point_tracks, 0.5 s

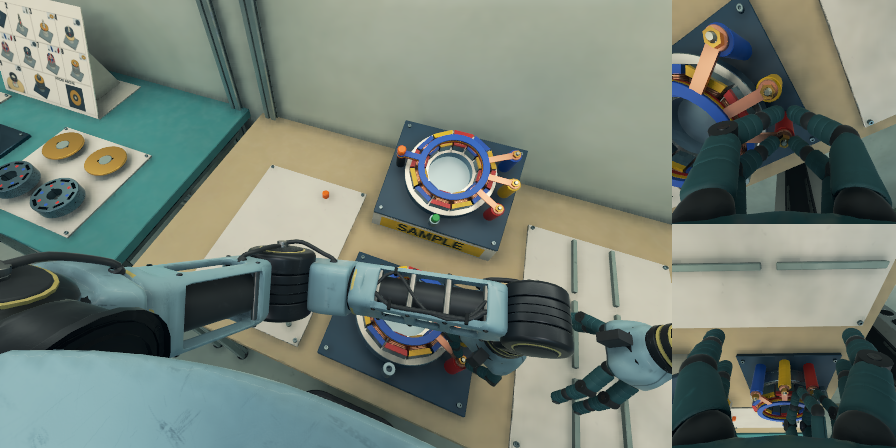R 380 219 506, -23 45 86, -38 77 -51, 112, tips 19 -66 132, 19 66 131, -19 66 131, -19 -66 131. L 231 216 532, 7 51 86, 62 66 -44, 1, tips 19 10 130, 19 -7 129, -19 -12 130, -19 13 130. Base. Camera 1531, 0 -55 -83
0: (652.3, 351.0, 0.403)
1: (570.2, 320.8, 0.540)
2: (570.2, 401.9, 0.473)
3: (0.019, -0.066, 0.132)
4: (0.019, 0.066, 0.131)
5: (-0.019, 0.066, 0.131)
6: (-0.019, -0.066, 0.131)
10: (498.3, 336.3, 0.429)
11: (476.4, 355.5, 0.527)
12: (466.3, 345.1, 0.537)
13: (0.019, 0.010, 0.130)
14: (0.019, -0.007, 0.129)
15: (-0.019, -0.012, 0.130)
16: (-0.019, 0.013, 0.130)
base: (0.000, 0.000, 0.000)

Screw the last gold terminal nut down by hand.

0: (652.2, 351.0, 0.403)
1: (570.2, 320.8, 0.540)
2: (570.1, 401.9, 0.473)
4: (0.019, 0.066, 0.132)
5: (-0.019, 0.066, 0.132)
6: (-0.019, -0.067, 0.131)
10: (499.5, 338.5, 0.427)
11: (477.1, 361.0, 0.523)
12: (471.3, 348.3, 0.534)
14: (0.019, -0.007, 0.128)
15: (-0.019, -0.007, 0.129)
16: (-0.019, 0.008, 0.129)
